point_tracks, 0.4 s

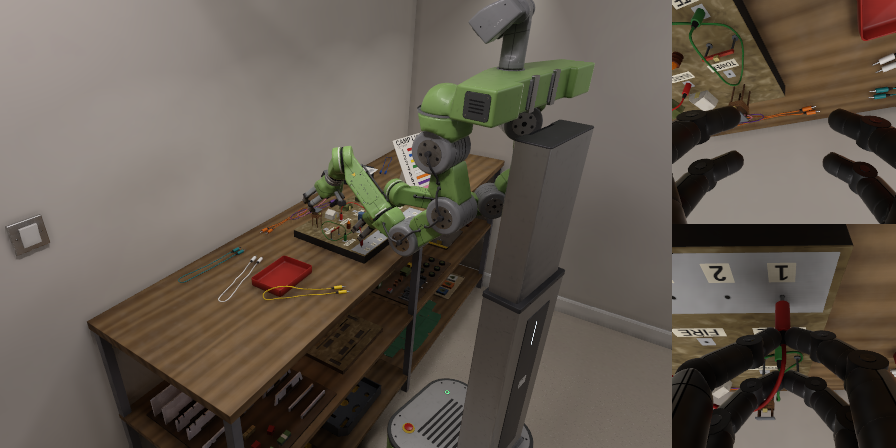R 85 34 1720, -48 55 69, -59 39 -71, 1, tips 18 -9 146, 18 8 147, -18 5 146, -18 -6 146. L -56 -70 1632, -31 50 81, -84 26 -48, 59, tips 18 37 138, 18 -38 139, -18 -38 138, -18 38 139. Base. Camera 921, 0 -89 -47
0: (375.8, 214.0, 1.638)
1: (359.8, 231.1, 1.728)
2: (356.6, 233.4, 1.713)
3: (0.018, -0.009, 0.146)
4: (0.018, 0.008, 0.147)
5: (-0.018, 0.005, 0.146)
6: (-0.018, -0.006, 0.146)
10: (329.5, 183.4, 1.535)
11: (309.2, 205.7, 1.612)
12: (328.6, 200.3, 1.651)
13: (0.018, 0.037, 0.138)
14: (0.018, -0.038, 0.139)
15: (-0.018, -0.038, 0.138)
16: (-0.018, 0.038, 0.139)
base: (0.000, 0.000, 0.000)

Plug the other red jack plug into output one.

0: (375.9, 217.6, 1.643)
1: (360.0, 234.6, 1.733)
2: (357.0, 236.8, 1.719)
3: (0.019, 0.001, 0.142)
4: (0.018, -0.005, 0.141)
5: (-0.018, -0.007, 0.140)
6: (-0.018, 0.005, 0.140)
10: (329.5, 183.4, 1.535)
11: (309.2, 205.7, 1.612)
12: (328.5, 200.3, 1.651)
13: (0.018, 0.037, 0.139)
15: (-0.018, -0.039, 0.139)
